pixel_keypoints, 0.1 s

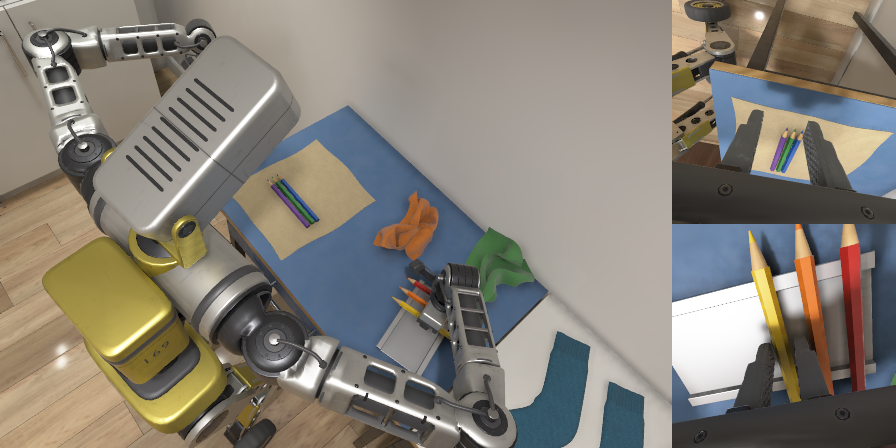R 207 213 1033, -11 52 85, 57 -66 48, 21. L -267 -252 1138, 11 72 68, 77 -50 40, 39. Base. Camera 1789, 11 -52 -85

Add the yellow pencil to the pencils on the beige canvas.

R606611502 B500500500
